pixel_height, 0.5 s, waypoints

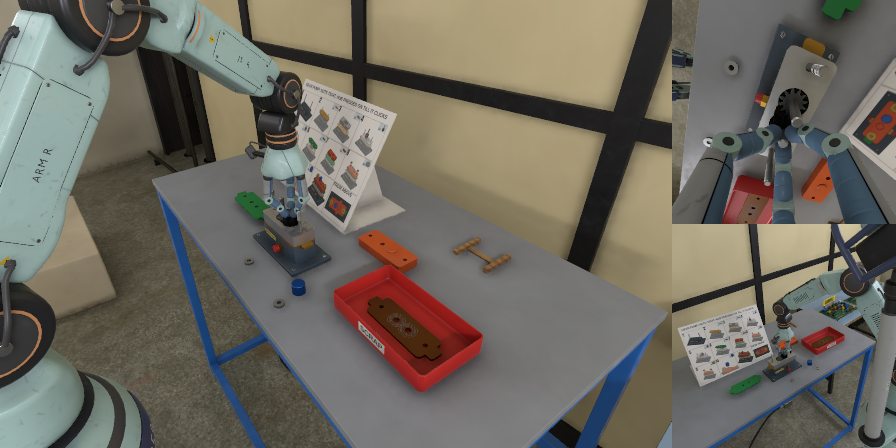R -117 457 788, 0 100 1, 89 -1 45, 4, tips 0 -11 146, 9 5 146, -9 4 146. Base. Camera 568, -2 53 85, 100 4 0

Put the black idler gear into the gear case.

R290215095500494500496t500512493i486490490m515491491 B500500500
